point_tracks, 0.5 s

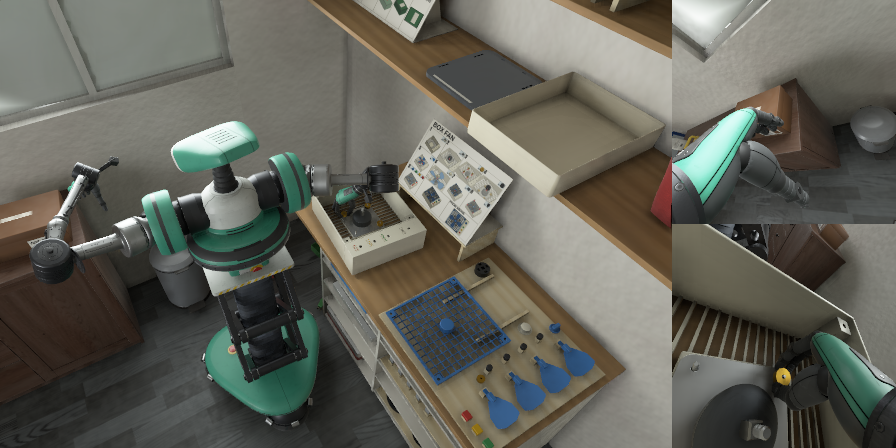R 36 -43 2007, 0 66 75, -100 4 -3, 17, tips 15 32 124, 24 62 125, 6 64 125, -10 41 58, -22 41 52. L -843 -83 1661, 0 67 74, 78 47 -42, 96, tips 15 12 123, 21 -106 124, 4 -106 125, -13 -107 122, -28 -104 102. Base. Camera 2271, -1 -67 -74
0: (343.8, 192.6, 1.917)
1: (347.9, 212.5, 2.007)
2: (339.3, 212.9, 2.006)
3: (0.015, 0.032, 0.124)
4: (0.024, 0.062, 0.125)
5: (0.006, 0.064, 0.125)
6: (-0.010, 0.041, 0.058)
7: (-0.022, 0.041, 0.052)
10: (80.7, 173.8, 1.572)
11: (103.8, 206.8, 1.636)
12: (85.3, 192.0, 1.686)
13: (0.015, 0.012, 0.123)
14: (0.021, -0.106, 0.124)
15: (0.004, -0.106, 0.125)
16: (-0.013, -0.107, 0.122)
17: (-0.028, -0.104, 0.102)
base: (0.000, 0.000, 0.000)

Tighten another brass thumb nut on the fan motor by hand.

0: (343.6, 192.6, 1.915)
1: (345.8, 213.6, 2.002)
2: (340.8, 211.8, 2.009)
3: (0.016, 0.034, 0.123)
4: (0.023, 0.061, 0.125)
5: (0.006, 0.062, 0.124)
6: (-0.010, 0.041, 0.057)
7: (-0.021, 0.041, 0.052)
10: (80.6, 173.9, 1.571)
11: (103.8, 206.9, 1.636)
12: (85.2, 192.1, 1.685)
